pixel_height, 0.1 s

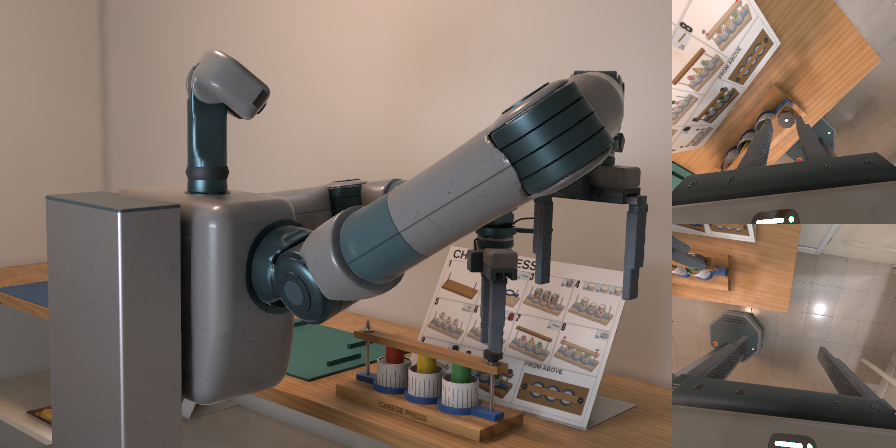R 352 262 1313, 0 100 0, 70 0 -72, 128. L 277 428 1622, 0 100 -1, 9 -1 -100, 42. Base. Camera 592, 0 14 99, 100 -1 0

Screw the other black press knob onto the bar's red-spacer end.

R583281330500500500500 L472311203500486500504 B500500500
